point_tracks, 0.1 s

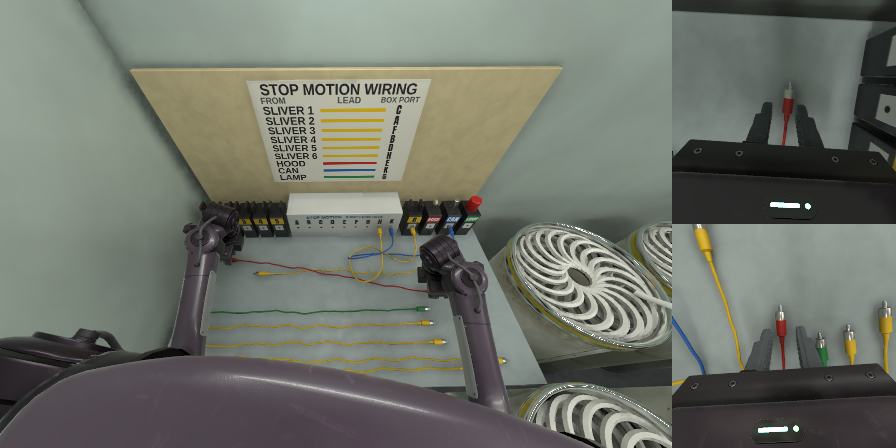R 288 193 662, 26 62 74, -12 78 -61, 28. L -344 108 730, -25 59 77, 3 -79 62, 28. Base. Head 10 52. Camera 680, 0 -61 -79
0: (435.2, 269.5, 0.573)
1: (431.1, 280.6, 0.677)
2: (433.5, 296.2, 0.647)
10: (224.7, 236.1, 0.638)
11: (231.6, 249.8, 0.745)
12: (226.8, 262.8, 0.715)
base: (0.000, 0.000, 0.000)
head: (0.175, 0.906)

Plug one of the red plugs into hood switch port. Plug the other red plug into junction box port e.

0: (435.2, 269.4, 0.574)
1: (431.2, 280.5, 0.677)
2: (433.6, 296.2, 0.648)
10: (224.9, 236.0, 0.638)
11: (231.8, 249.7, 0.745)
12: (227.0, 262.7, 0.715)
base: (0.000, 0.000, -0.001)
